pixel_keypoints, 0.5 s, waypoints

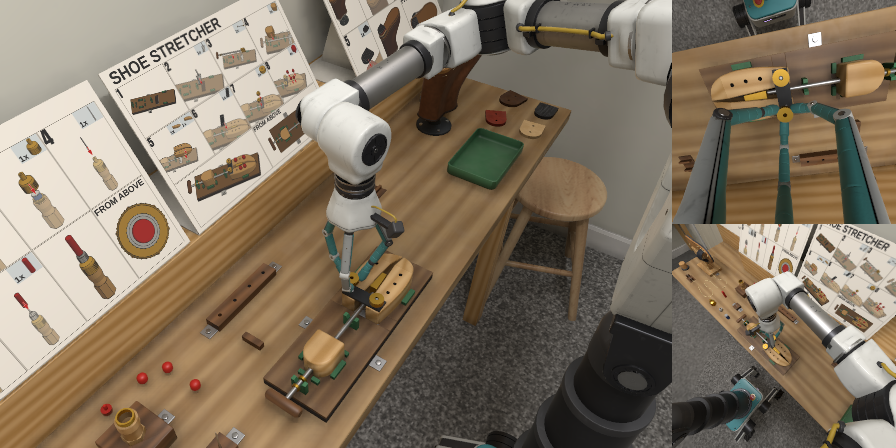R 28 92 989, 0 72 69, -96 19 -20, 19, tips 0 -15 199, 15 9 199, -13 8 199. Base. Camera 835, 0 -72 -69

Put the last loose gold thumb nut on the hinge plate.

R518508500522580499509584502t500514495i481487492m515491494
